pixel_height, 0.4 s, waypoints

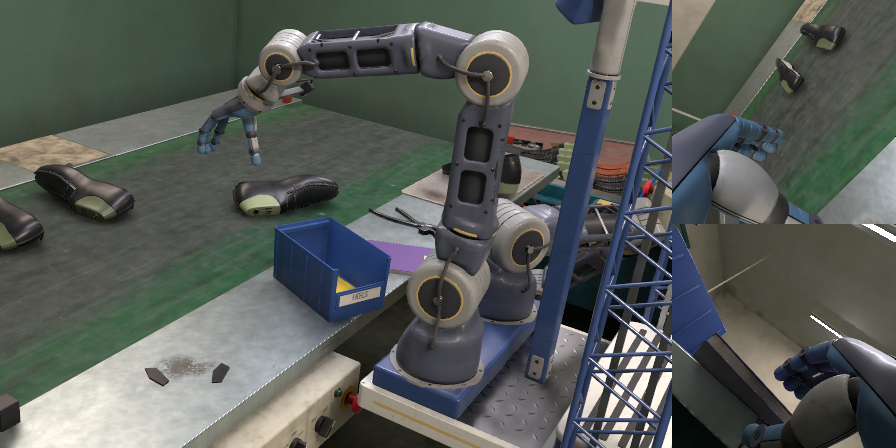R 361 847 1786, -93 34 11, -34 -94 4, 45, tips 13 11 104, 18 69 105, 3 69 105, -10 69 102. L -136 463 1357, 0 100 0, 85 0 -53, 81, tips 13 10 103, 18 -89 104, 3 -89 105, -11 -90 102. Camera 854, 4 39 92, 100 -9 0

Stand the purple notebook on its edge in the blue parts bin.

R439263006500500500500t500500500i500500500m500499500r500500500 L232152390
